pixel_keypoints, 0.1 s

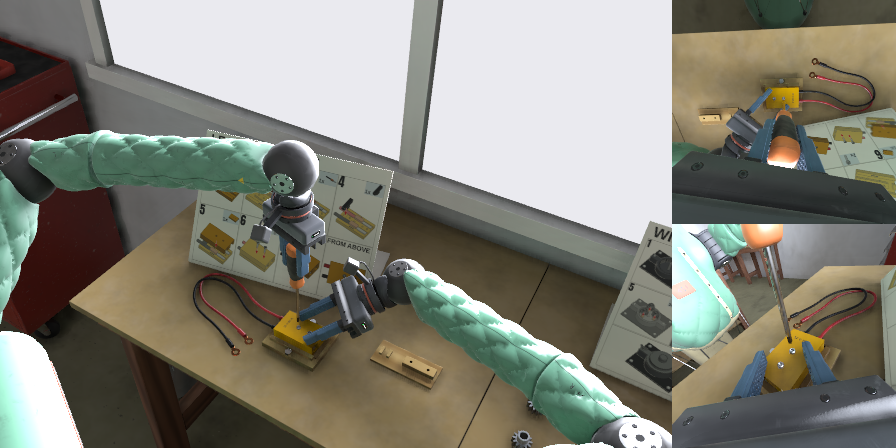R -55 199 1216, -90 43 10, -22 -64 74, 50. L -72 70 1113, -1 75 66, -68 -48 54, 29. Base. Camera 1858, 1 -76 -65

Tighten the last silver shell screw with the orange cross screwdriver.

R526614501474673501467632501 L457477499449551492469559507 B500500500
